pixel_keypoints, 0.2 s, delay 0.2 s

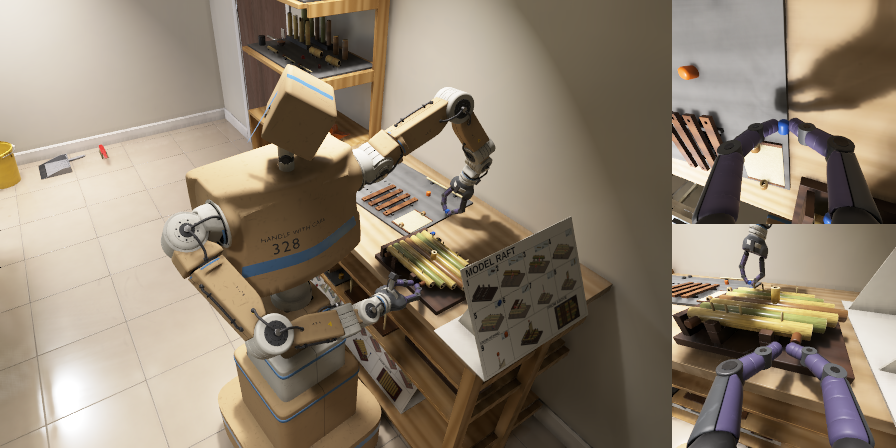R 227 181 1350, 67 -22 71, 72 42 -55, 3, tips 0 -10 146, 0 10 147. L 412 -51 1678, -26 67 69, 59 68 -44, 8, tips 0 13 146, 0 -12 146. Base. Camera 1010, 1 -80 -60

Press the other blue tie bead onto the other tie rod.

R552610500573588498578592502i500500500 L633443465620483468617478465t500495498i500507497 B500500500
